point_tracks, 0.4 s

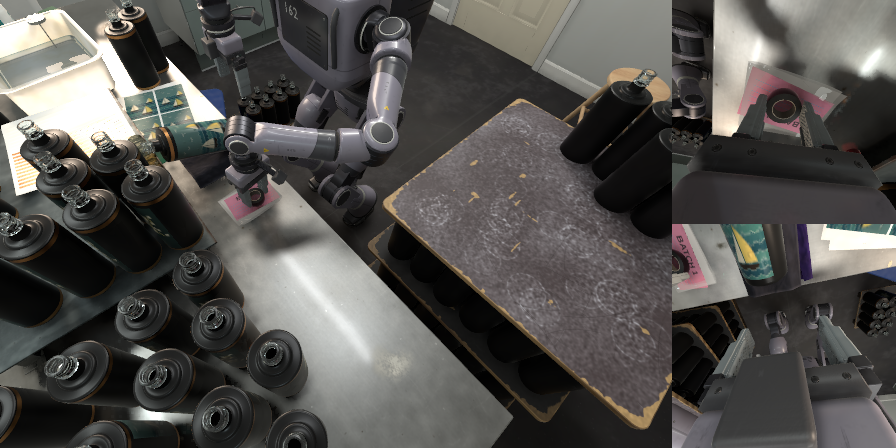R -260 -368 823, -2 52 85, -64 -66 39, 94. L -210 -77 831, -8 49 87, -63 65 -43, 47. Camera 705, 2 -52 -85
0: (220.2, 30.9, 0.721)
1: (245.2, 90.5, 0.801)
2: (222.0, 68.8, 0.846)
10: (246.5, 163.1, 0.727)
11: (244.2, 201.4, 0.817)
12: (263.1, 185.5, 0.846)

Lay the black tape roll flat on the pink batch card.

0: (220.1, 31.0, 0.721)
1: (245.2, 90.5, 0.801)
2: (221.9, 68.8, 0.845)
10: (246.6, 163.5, 0.728)
11: (242.3, 203.3, 0.815)
12: (265.0, 184.3, 0.849)
